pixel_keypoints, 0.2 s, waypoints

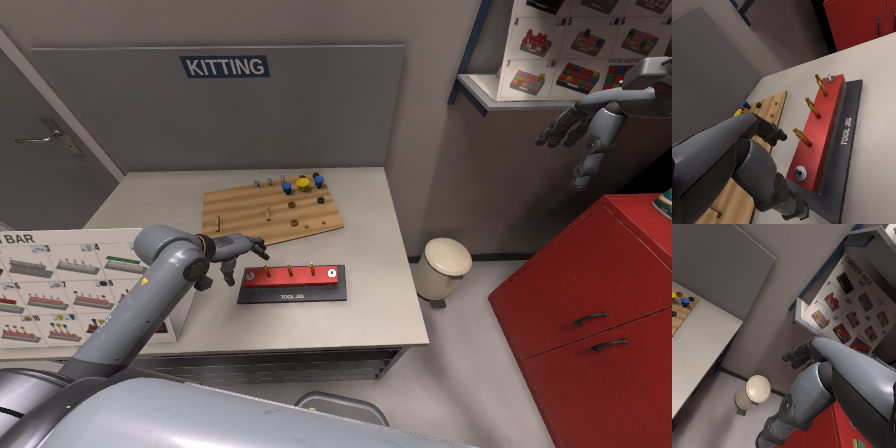R 372 -106 395, 0 64 77, 18 -75 63, 96, tips 17 -13 122, 29 106 123, 6 107 125, -18 107 121. L -231 113 630, 1 65 76, -62 60 -51, 90, tips 17 5 123, 28 -100 126, 6 -103 124, -13 -40 66. Base. Head 10 50. Camera 1501, 0 -64 -77

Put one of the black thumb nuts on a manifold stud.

R792281502 L403502513404563520429529502t500486500i499509499m500512500r500500500 B500500500
